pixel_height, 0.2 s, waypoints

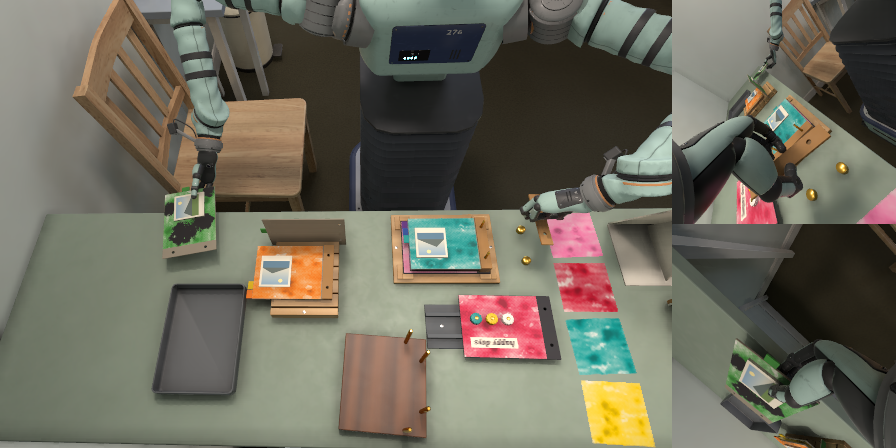R -375 845 503, -11 -12 -99, -1 99 -12, 1, tips 13 31 104, 20 45 105, 6 44 104. L 362 766 385, 0 100 0, 100 0 -2, 9, tips 14 -23 91, 15 -53 92, 5 -37 55. Base. Camera 883, -5 89 45, 100 5 0

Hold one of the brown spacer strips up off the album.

R197200017498503499499t501515494i498493498m499493497 L538218117500500500491t500497499i501504498m500500500 B500500500
